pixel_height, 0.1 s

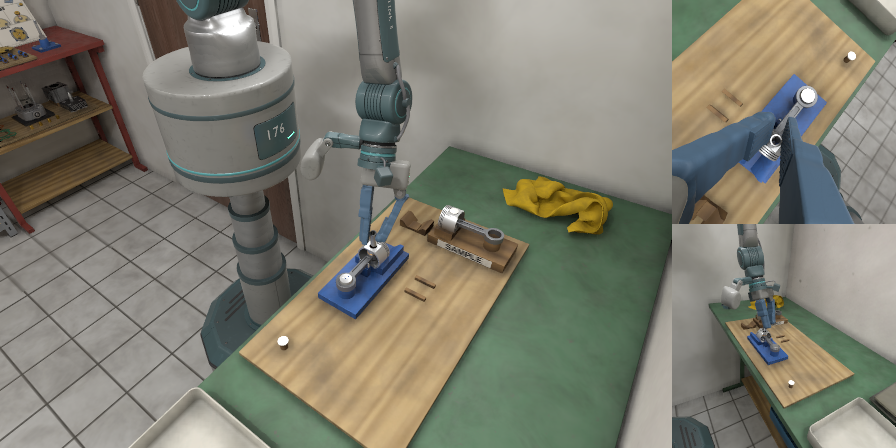R 40 554 608, -12 91 -40, -97 -3 23, 13. Camera 675, -3 65 76, 100 4 0

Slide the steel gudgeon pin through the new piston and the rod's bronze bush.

R368238116499501500487
